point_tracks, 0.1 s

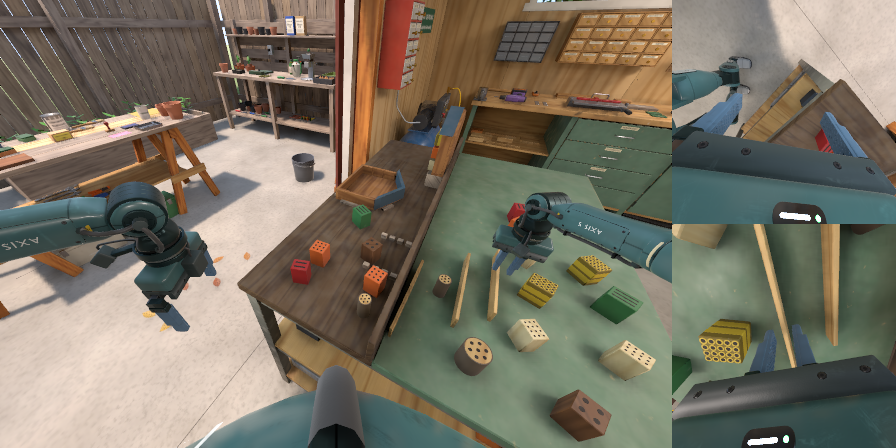R 462 121 650, 0 76 65, -87 -32 38, 24. L -271 139 459, 0 77 64, 1 -64 77, 110. Base. Head 0 40. Camera 590, 0 -77 -64
0: (525.1, 235.0, 0.572)
1: (511.5, 269.9, 0.642)
2: (493.4, 263.7, 0.658)
10: (167.4, 252.2, 0.382)
11: (209.7, 268.2, 0.509)
12: (178.5, 327.3, 0.409)
base: (0.000, 0.000, 0.000)
head: (0.001, 0.697)

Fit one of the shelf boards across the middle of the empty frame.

0: (524.7, 236.1, 0.574)
1: (511.2, 270.9, 0.643)
2: (493.2, 264.6, 0.660)
10: (167.5, 252.2, 0.382)
11: (209.7, 268.2, 0.509)
12: (178.5, 327.3, 0.409)
